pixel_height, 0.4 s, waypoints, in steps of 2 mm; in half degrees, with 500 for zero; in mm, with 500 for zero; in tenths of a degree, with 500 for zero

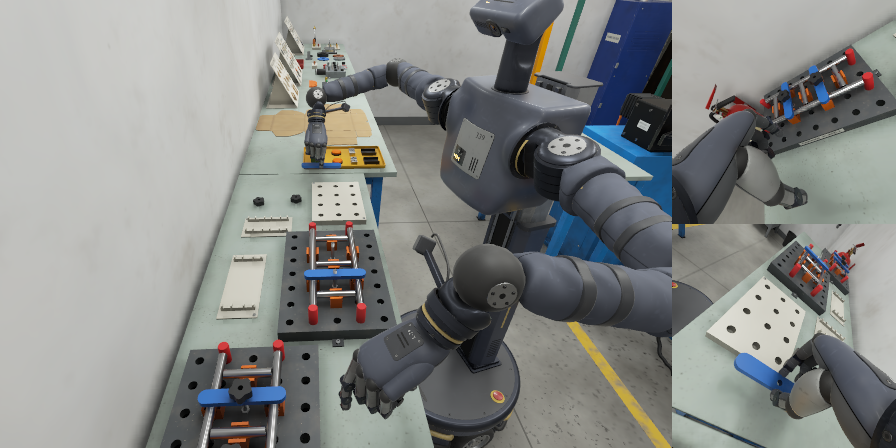R -45 567 1197, -1 100 0, 4 0 -100, 9, tips 15 30 124, 15 64 126, 7 44 69, -9 40 61, -21 40 55. L 64 471 283, 0 100 0, 95 0 30, 54, tips 15 0 124, 15 -94 126, 6 -43 74, -10 -40 66, -22 -39 59. Base. Camera 1504, 1 57 82, 100 -1 0

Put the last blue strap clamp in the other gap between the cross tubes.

R321158493500500500491t501515495i502485495m500500496r500501496l500501497 L378392516500500500499t500500500i500500500m500500499r500500500l500500499 B500500500
